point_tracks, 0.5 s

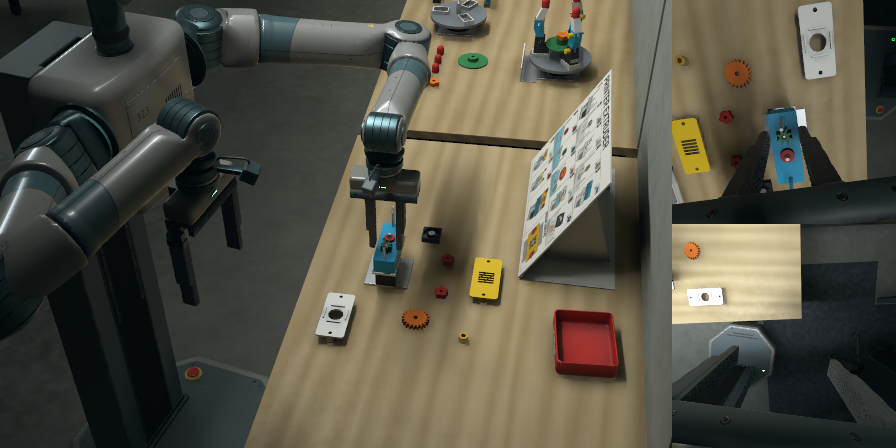R -190 68 1476, 5 78 63, -40 59 -70, 128. L 100 34 1898, 5 78 63, -98 -10 20, 42. Base. Camera 1333, -5 -78 -63
0: (201.7, 206.0, 1.401)
1: (234.7, 238.4, 1.528)
2: (188.1, 298.0, 1.424)
10: (384.3, 192.1, 1.822)
11: (370.1, 238.4, 1.904)
12: (400.8, 241.5, 1.892)
base: (0.000, 0.000, 0.000)

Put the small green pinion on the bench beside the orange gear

0: (201.7, 205.9, 1.401)
1: (234.8, 238.4, 1.528)
2: (188.2, 297.9, 1.424)
10: (384.8, 196.7, 1.830)
11: (370.3, 242.6, 1.912)
12: (400.8, 246.0, 1.899)
